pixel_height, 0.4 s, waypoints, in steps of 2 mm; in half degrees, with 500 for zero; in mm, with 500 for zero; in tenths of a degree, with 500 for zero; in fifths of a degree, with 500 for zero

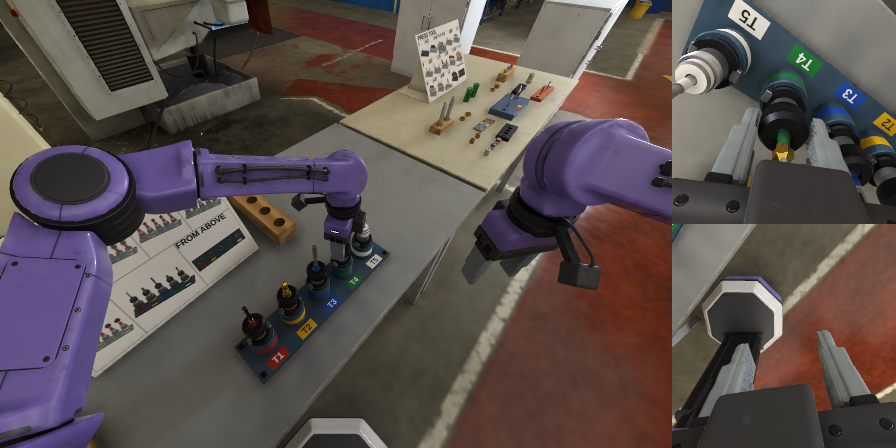R 247 370 228, 0 100 1, 98 0 19, 59. L 13 498 370, 0 100 0, -31 0 -95, 46. Base. Head 0 49. Camera 1473, 0 75 66, 100 0 0

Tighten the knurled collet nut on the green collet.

R489269552500500500500 L341245487500500500491 B500500500
